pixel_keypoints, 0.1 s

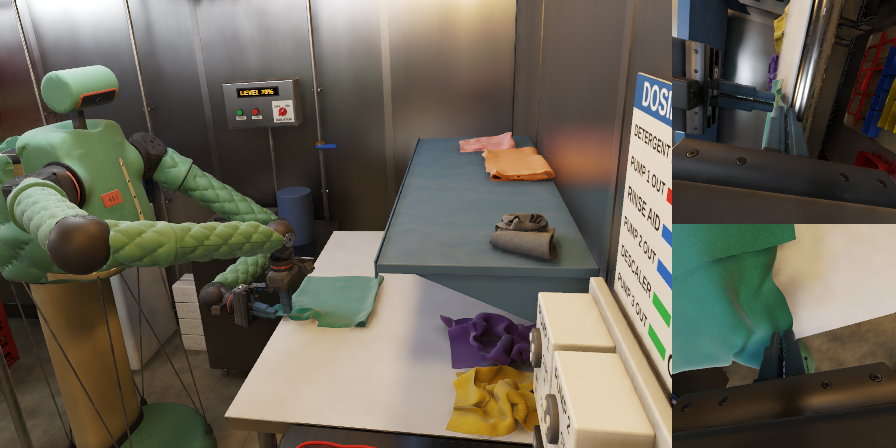R -133 229 1492, 8 94 34, -28 35 -89, 4. L -175 247 1519, 88 15 -45, 3 93 37, 2. Base. Camera 1646, -8 -94 -34

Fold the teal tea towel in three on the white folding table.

R447565501453620504449629499 L402617500437634499436628501 B500500500
